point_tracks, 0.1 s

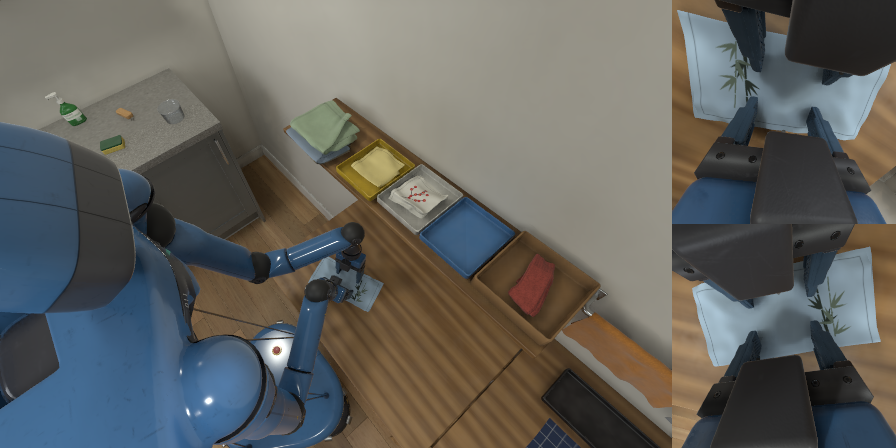R 14 231 1184, 30 14 94, 86 38 -33, 72. L 48 184 1213, -2 68 73, -87 -38 33, 72. Base. Camera 1138, -9 -54 -84
0: (328.2, 289.2, 1.070)
1: (327.9, 281.9, 1.199)
2: (350.3, 293.5, 1.168)
10: (350.0, 253.0, 1.125)
11: (337.3, 267.9, 1.228)
12: (359.3, 278.6, 1.197)
base: (0.000, 0.000, 0.000)

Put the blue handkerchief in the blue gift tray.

0: (328.6, 289.5, 1.075)
1: (328.1, 282.5, 1.203)
2: (350.4, 293.9, 1.173)
10: (350.3, 253.5, 1.129)
11: (337.4, 268.4, 1.232)
12: (359.4, 279.1, 1.202)
